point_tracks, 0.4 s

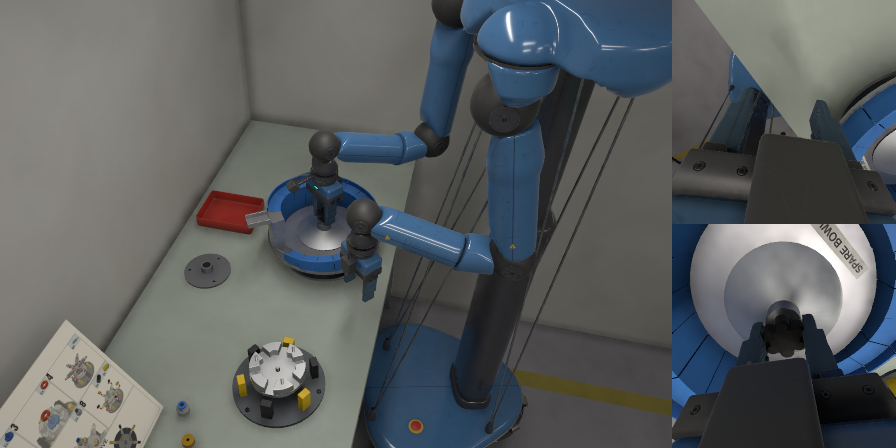R -31 -24 1533, -1 73 68, 62 54 -57, 38. L 54 147 1362, -2 73 68, -58 -57 59, 62. Base. Camera 1159, 2 -73 -68
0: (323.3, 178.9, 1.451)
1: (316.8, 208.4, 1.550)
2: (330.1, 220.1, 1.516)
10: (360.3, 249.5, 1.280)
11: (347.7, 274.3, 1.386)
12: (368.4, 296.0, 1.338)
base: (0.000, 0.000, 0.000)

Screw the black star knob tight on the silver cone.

0: (323.3, 179.0, 1.451)
1: (315.3, 207.2, 1.553)
2: (331.6, 221.5, 1.513)
10: (360.3, 249.5, 1.280)
11: (347.6, 274.3, 1.386)
12: (368.4, 296.0, 1.338)
